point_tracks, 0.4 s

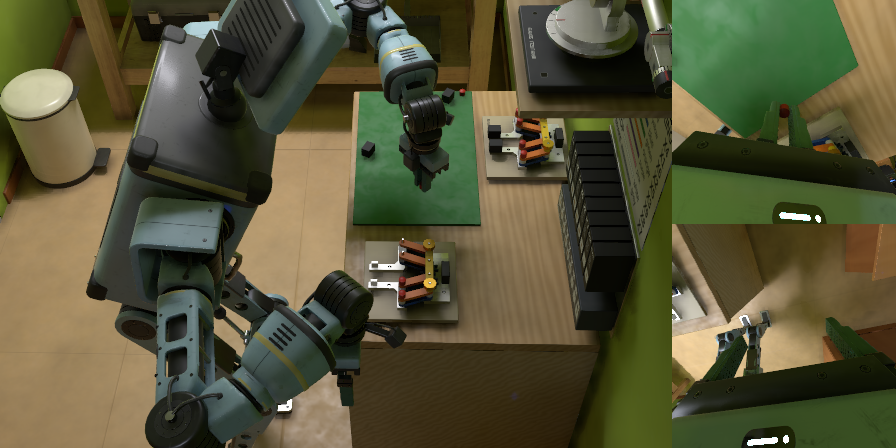R 23 251 1543, 5 64 76, -5 76 -64, 110. L 193 -91 1983, 5 64 77, 60 59 -53, 14. Base. Camera 1563, -5 -64 -76
0: (345.1, 329.9, 1.452)
1: (349.7, 336.5, 1.585)
2: (346.4, 401.9, 1.502)
10: (423.1, 143.8, 1.891)
11: (426.7, 186.4, 1.974)
12: (416.8, 177.7, 1.992)
base: (0.000, 0.000, 0.000)

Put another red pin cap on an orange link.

0: (345.1, 330.2, 1.452)
1: (349.7, 336.7, 1.585)
2: (346.4, 402.2, 1.502)
10: (408.7, 179.5, 1.811)
11: (411.1, 220.5, 1.897)
12: (404.7, 215.2, 1.908)
